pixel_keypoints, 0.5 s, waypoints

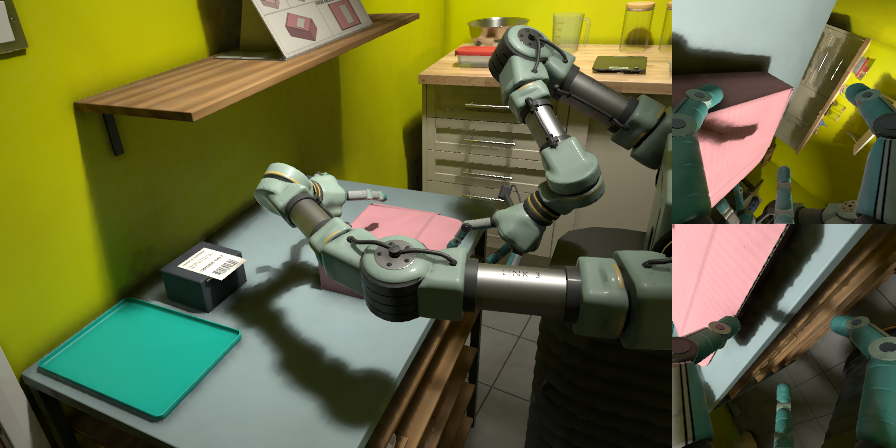R 267 77 999, -52 63 58, 79 62 3, 102, tips 0 -58 147, 52 30 147, -52 30 147. L 26 -39 1091, 49 7 87, -55 -75 37, 133, tips 0 75 146, 64 -38 147, -64 -37 147. Base. Camera 1413, -8 -88 -48

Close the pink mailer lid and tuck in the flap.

R678520519607546518659607518t500492500i500500500m500500500 L483461500494433499534509500t500500500i491493501m500500500 B500500500
